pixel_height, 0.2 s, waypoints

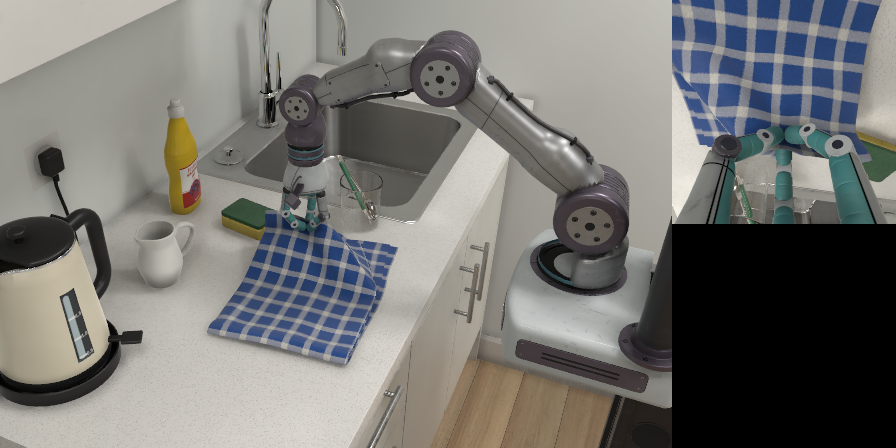R -39 701 1069, 1 100 0, -74 1 67, 4, tips 0 -8 120, 7 4 120, -9 5 120. Camera 781, 1 55 84, 100 -1 0

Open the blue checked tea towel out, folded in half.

R302218102501504501496t500503498i494497497m508496496
